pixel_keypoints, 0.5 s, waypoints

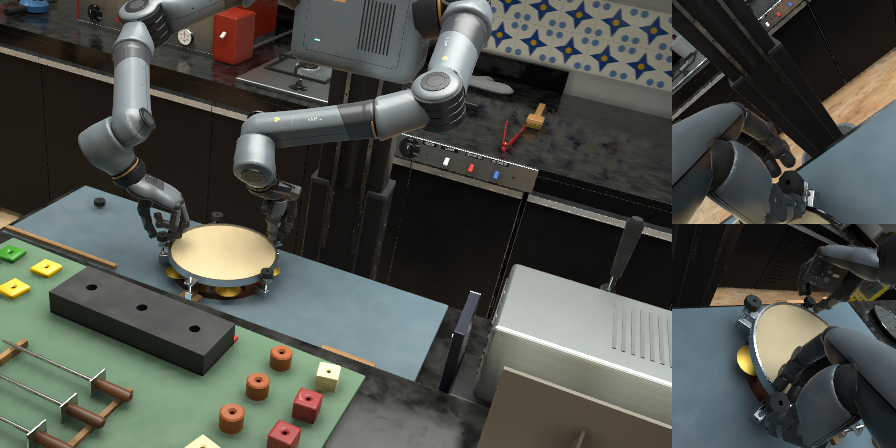R -349 14 1406, -14 86 49, 97 3 24, 19, tips 16 31 123, 25 67 124, 6 66 124, -13 40 65. L -121 15 1474, -12 88 47, -37 40 -84, 27, tips 16 -24 124, 25 -68 125, 6 -68 123, -13 -42 57. Base. Camera 815, 14 -87 -48

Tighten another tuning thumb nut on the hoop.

R328429501324505509331513493t502509498i500495499m500496499r500500494 L447432501449517504434500500t501501499i500497500m500498501r500502507 B500500500
